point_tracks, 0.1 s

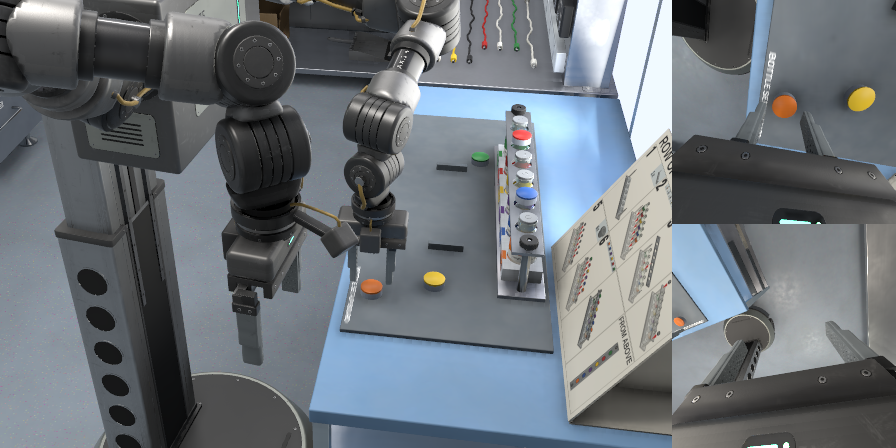R -68 99 893, 0 82 58, -28 55 -78, 110. L 59 84 1378, 0 82 58, 99 8 -12, 49. Base. Camera 915, 0 -82 -58
0: (266.5, 224.3, 0.823)
1: (291.4, 278.1, 0.944)
2: (250.2, 355.3, 0.842)
10: (372.0, 214.2, 1.309)
11: (390.9, 275.0, 1.374)
12: (350.1, 271.4, 1.382)
base: (0.000, 0.000, 0.000)

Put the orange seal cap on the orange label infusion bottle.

0: (266.6, 223.9, 0.824)
1: (291.5, 277.8, 0.944)
2: (250.3, 354.9, 0.842)
10: (372.0, 218.1, 1.314)
11: (390.8, 278.5, 1.379)
12: (350.2, 274.8, 1.388)
